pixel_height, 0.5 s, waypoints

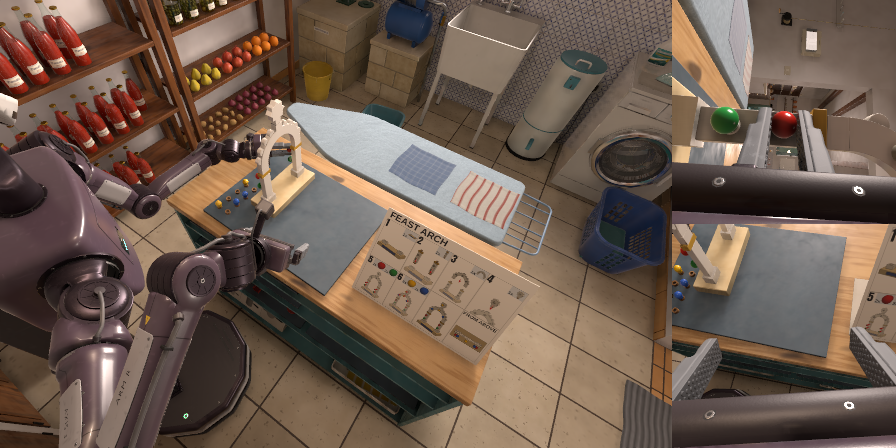R -86 596 380, 22 71 67, 95 0 -32, 110. L -123 823 925, 99 -2 10, -2 -100 1, 20. Base. Camera 968, 5 81 58, 100 -6 0

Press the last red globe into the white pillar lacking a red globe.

R278240372500500500500 L288148147501500502480 B500500500
